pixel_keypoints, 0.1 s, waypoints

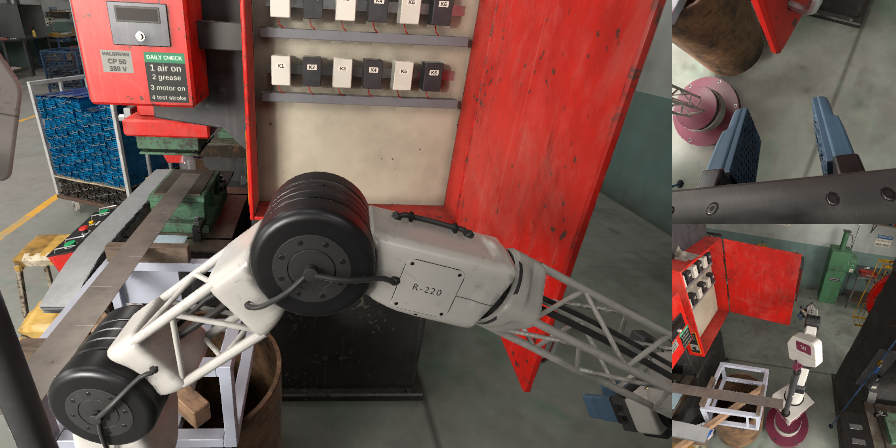R 467 308 740, -44 27 86, 85 -20 49, 45. Camera 1714, 5 -90 -44

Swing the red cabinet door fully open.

done
